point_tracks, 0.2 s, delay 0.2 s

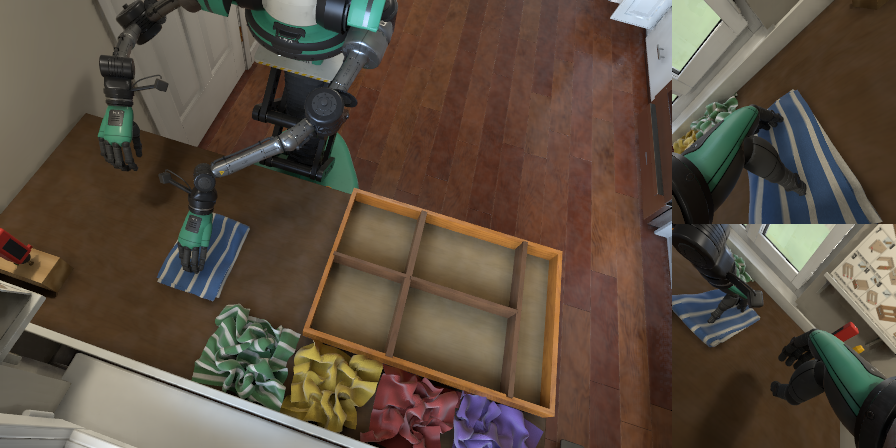R -516 -166 1049, -7 61 79, -3 79 -62, 34, tips 15 22 124, 21 71 125, 4 71 125, -12 72 122, -28 74 109. L -371 64 1092, -7 47 88, 30 -83 47, 96, tips 15 12 123, 21 -106 124, 3 -106 126, -12 -107 122, -27 -101 104. Base. Camera 1764, 7 -47 -88
0: (118.2, 120.7, 0.955)
1: (137.8, 151.4, 1.066)
2: (130.8, 165.9, 1.032)
3: (0.015, 0.022, 0.124)
4: (0.021, 0.071, 0.125)
5: (0.004, 0.071, 0.125)
6: (-0.012, 0.072, 0.122)
7: (-0.028, 0.074, 0.109)
10: (184.8, 225.9, 0.987)
11: (206.0, 228.8, 1.119)
12: (186.0, 265.9, 1.065)
13: (0.015, 0.012, 0.123)
14: (0.021, -0.106, 0.124)
15: (0.003, -0.106, 0.126)
16: (-0.012, -0.107, 0.122)
17: (-0.027, -0.101, 0.104)
base: (0.000, 0.000, 0.000)

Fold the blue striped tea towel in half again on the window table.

0: (118.3, 120.7, 0.955)
1: (137.9, 151.4, 1.066)
2: (130.9, 165.9, 1.032)
7: (-0.027, 0.073, 0.109)
10: (185.1, 226.3, 0.989)
11: (206.2, 229.2, 1.122)
12: (186.3, 266.2, 1.067)
14: (0.021, -0.105, 0.125)
15: (0.004, -0.107, 0.125)
16: (-0.012, -0.106, 0.122)
17: (-0.028, -0.104, 0.102)
